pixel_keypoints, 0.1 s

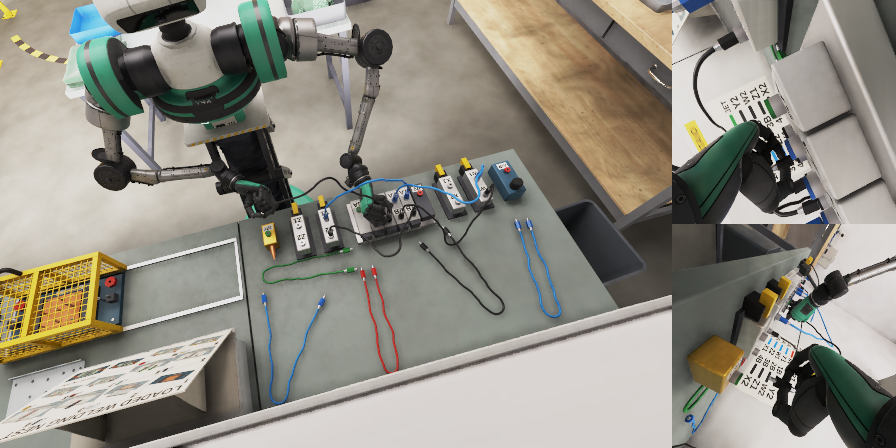R -225 -20 1008, 26 91 -32, 96 -27 3, 1, tips 18 34 106, 19 57 107, 7 45 63, -10 43 56, -22 42 51. L 175 -21 1016, 89 46 1, 42 -84 35, 3, tips 17 -34 107, 18 -58 108, 7 -45 63, -11 -43 56, -22 -42 50. Base. Camera 992, -9 -45 -89

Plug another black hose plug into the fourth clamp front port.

R421439500427490500430489500t502515492i502485491m500500500r500500500l500500500 L520463503554486501554492505t503483491i504516490m500500499r500500500l500500500 B500500500
